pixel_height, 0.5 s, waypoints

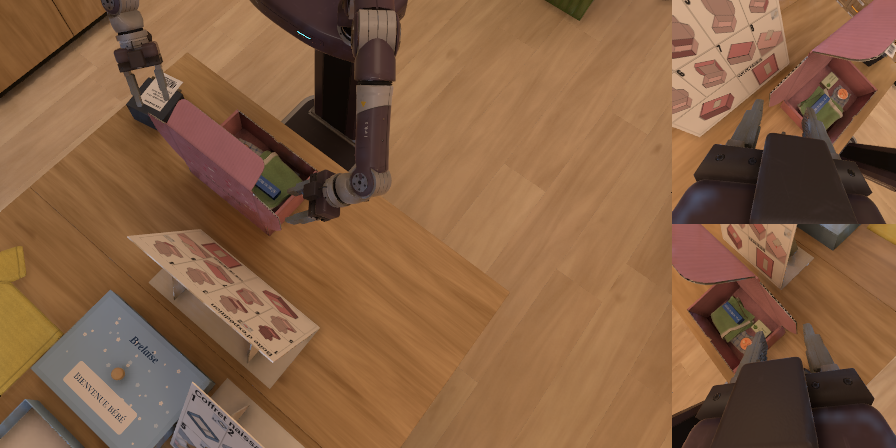R -401 1088 747, 20 72 -67, -96 3 -27, 53. L -53 1084 469, -69 72 6, 3 -6 100, 57. Base. Camera 1355, 3 93 37, 100 -4 0

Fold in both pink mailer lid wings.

R150098271503499500499 L291207271497505497495 B500500500
